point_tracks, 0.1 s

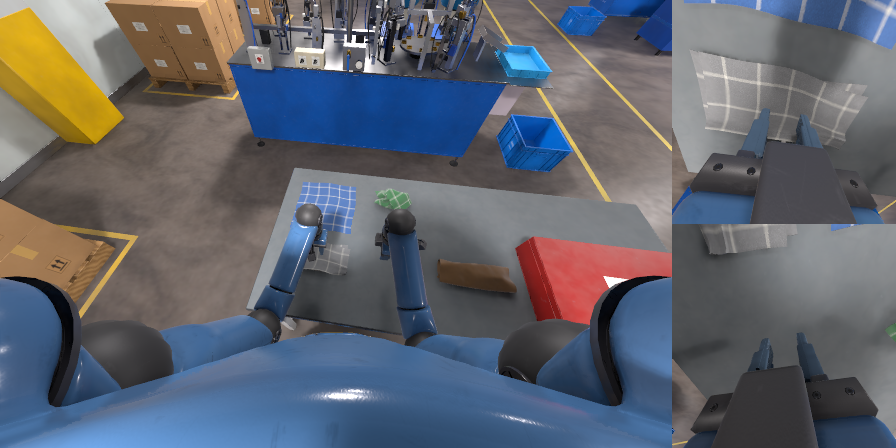R 172 97 794, 1 45 89, 13 -88 45, 36. L -78 96 841, 0 53 85, 99 11 -7, 40. Base. Head 0 58. Camera 1616, 0 -53 -85
0: (390.7, 237.0, 0.687)
1: (383.2, 258.0, 0.781)
2: (383.8, 243.0, 0.806)
10: (311.4, 232.8, 0.739)
11: (322.2, 249.6, 0.839)
12: (306.4, 247.7, 0.843)
base: (0.000, 0.000, 0.000)
head: (-0.001, 1.013)

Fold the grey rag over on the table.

10: (311.8, 236.0, 0.754)
11: (322.5, 252.1, 0.853)
12: (306.9, 250.2, 0.857)
